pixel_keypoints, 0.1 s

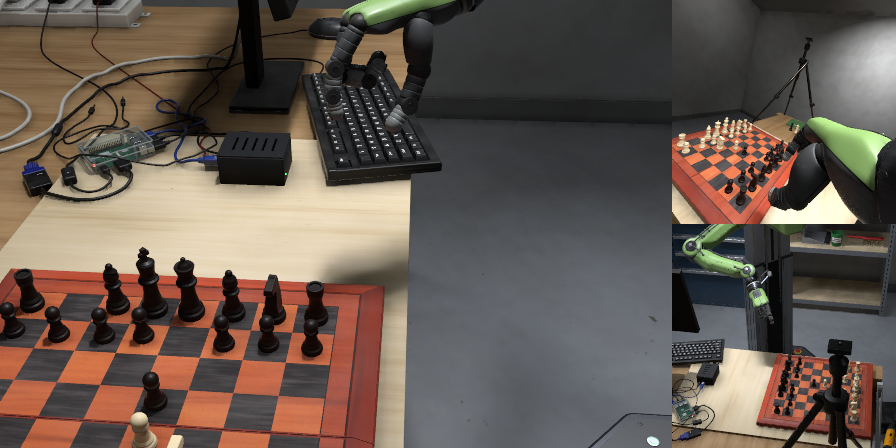R 29 -105 691, -22 96 19, -94 -15 -30, 27, tips 15 18 124, 15 76 125, 6 44 74, -10 40 66. Camera 1291, -2 -83 -56

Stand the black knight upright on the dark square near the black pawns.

R553157501538353497502340503t500513498i501487498m500500498r500500498
